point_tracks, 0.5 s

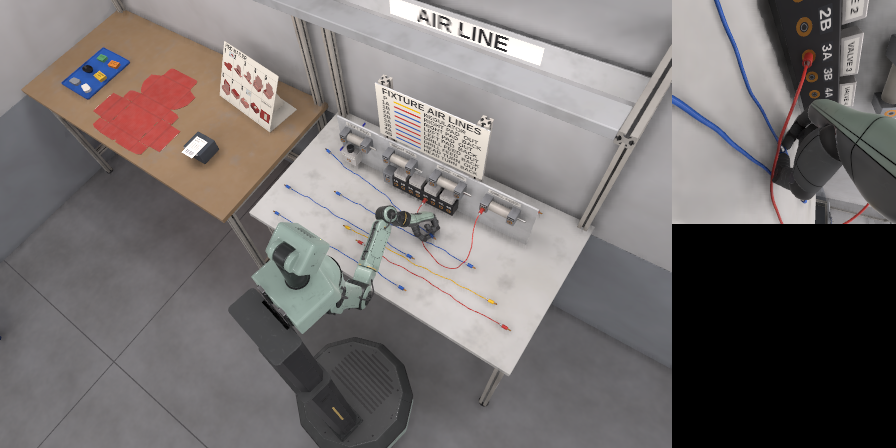R 408 52 2139, 55 75 37, 73 -65 22, 1, tips 22 41 129, 25 68 131, 8 54 78, -14 50 70. Base. Camera 1925, -15 -49 -86
0: (417.7, 214.0, 2.095)
1: (430.0, 237.1, 2.136)
2: (433.5, 233.8, 2.141)
3: (0.022, 0.041, 0.129)
4: (0.025, 0.068, 0.131)
5: (0.008, 0.054, 0.078)
6: (-0.014, 0.050, 0.070)
base: (0.000, 0.000, 0.000)

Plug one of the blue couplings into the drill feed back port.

0: (417.4, 212.3, 2.083)
1: (429.9, 235.5, 2.125)
2: (433.2, 232.4, 2.129)
3: (0.022, 0.047, 0.127)
4: (0.025, 0.063, 0.129)
5: (0.008, 0.054, 0.076)
6: (-0.014, 0.051, 0.067)
